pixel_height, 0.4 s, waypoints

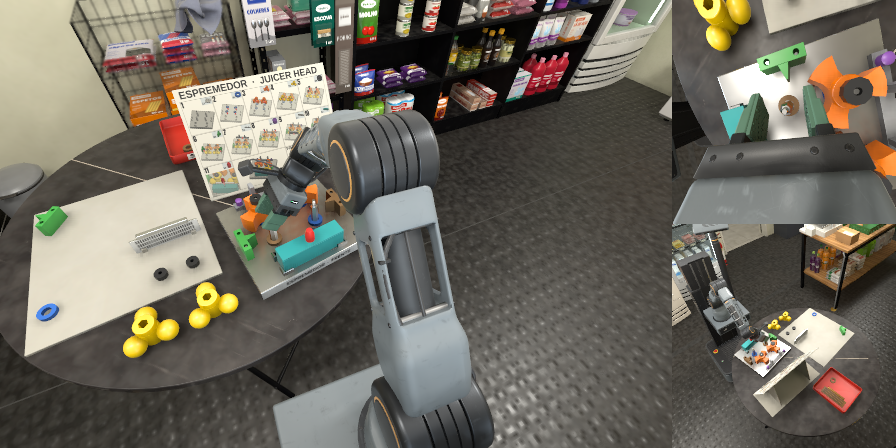R -155 545 502, -56 78 -26, -42 0 91, 45. Base. Head -20 49. Camera 665, 0 75 66, 100 0 0

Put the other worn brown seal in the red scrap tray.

R271234055499499500500
